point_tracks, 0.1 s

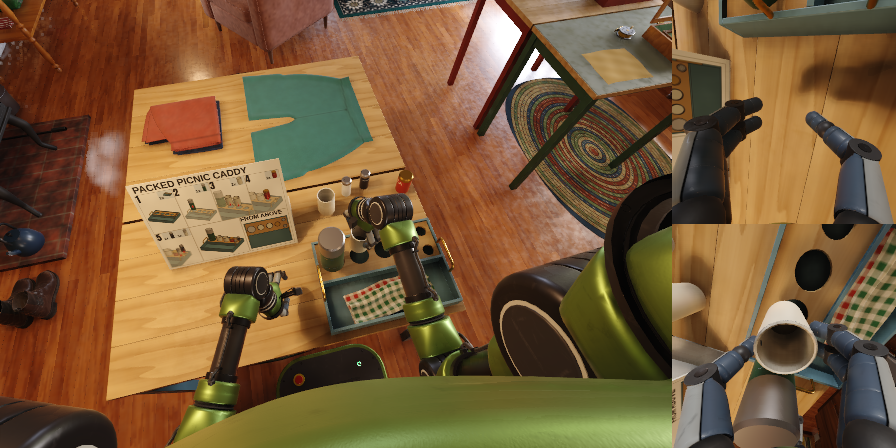R 70 28 893, 0 46 89, 67 66 -34, 51, tips 0 -34 145, 12 35 146, -12 34 147. L -152 190 899, 11 -3 99, 25 97 0, 48, tips 0 33 146, 12 -31 147, -12 -32 147. Base. Camera 1744, 0 -46 -89
0: (362.6, 212.4, 0.787)
1: (350.8, 224.6, 0.905)
2: (367.9, 241.2, 0.881)
3: (0.000, -0.034, 0.145)
4: (0.012, 0.035, 0.146)
5: (-0.012, 0.034, 0.147)
10: (269.2, 300.1, 0.780)
11: (285.4, 299.9, 0.899)
12: (279.5, 277.3, 0.899)
13: (0.000, 0.033, 0.146)
14: (0.012, -0.031, 0.147)
15: (-0.012, -0.032, 0.147)
base: (0.000, 0.000, 0.000)

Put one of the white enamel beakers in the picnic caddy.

0: (362.5, 223.5, 0.796)
1: (352.6, 235.8, 0.912)
2: (365.3, 249.7, 0.892)
3: (0.000, -0.017, 0.141)
4: (0.012, 0.021, 0.144)
5: (-0.012, 0.020, 0.144)
10: (269.3, 299.8, 0.780)
11: (285.4, 299.7, 0.899)
12: (279.5, 277.1, 0.899)
14: (0.012, -0.032, 0.147)
